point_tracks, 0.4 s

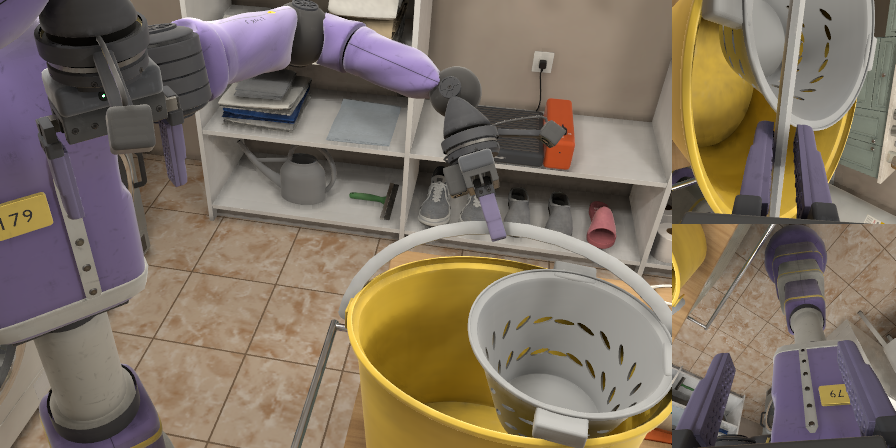R -156 -30 528, 0 79 61, -84 33 -42, 68. L 193 7 861, 25 96 -15, -23 -9 -97, 13. Camera 867, 0 -79 -61
0: (90.5, 26.4, 0.455)
1: (180.2, 165.0, 0.547)
2: (64.5, 201.0, 0.509)
10: (467.5, 135.6, 0.878)
11: (495.3, 227.9, 0.844)
12: (495.7, 230.1, 0.877)

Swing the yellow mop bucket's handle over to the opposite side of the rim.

0: (89.9, 26.9, 0.455)
1: (179.9, 165.5, 0.546)
2: (64.1, 201.6, 0.509)
10: (467.1, 137.8, 0.887)
11: (495.3, 228.4, 0.850)
12: (495.5, 231.3, 0.883)
